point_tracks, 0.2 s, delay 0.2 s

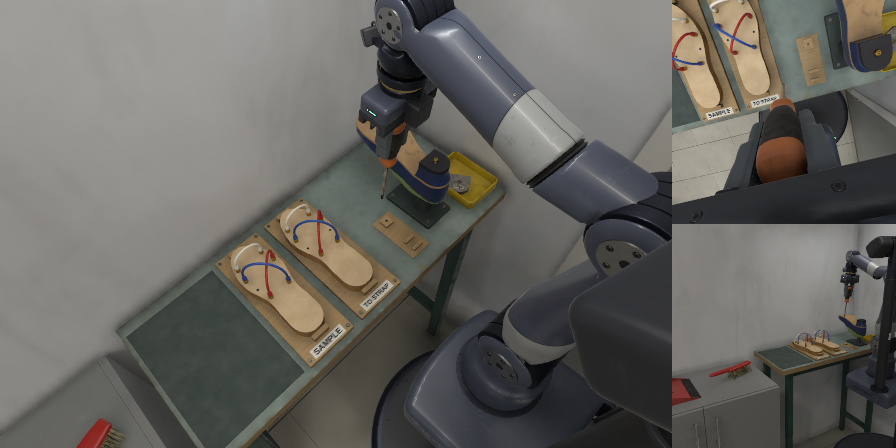R 85 -124 710, -1 51 86, 71 -60 36, 29. Base. Camera 884, -7 -55 -83
0: (400.8, 82.0, 0.607)
1: (379.8, 150.9, 0.702)
2: (401.3, 133.6, 0.719)
base: (0.000, 0.000, 0.000)

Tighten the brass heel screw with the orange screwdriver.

0: (427.5, 52.3, 0.637)
1: (413.0, 118.9, 0.736)
2: (421.2, 112.3, 0.743)
